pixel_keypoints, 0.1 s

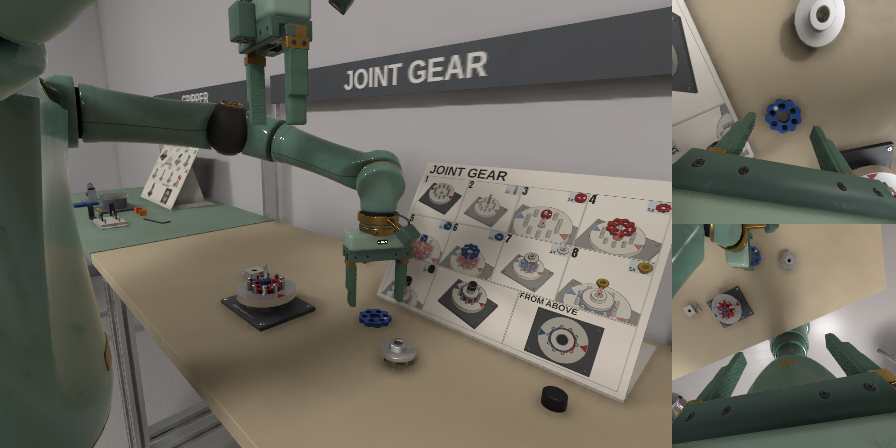R -72 -130 461, 0 97 24, 50 21 -84, 110. L 70 127 688, -1 97 24, -97 5 -24, 76. Base. Camera 338, 0 -97 -24

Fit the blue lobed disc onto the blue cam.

R435169500 L541514503513616504564607504 B500500500
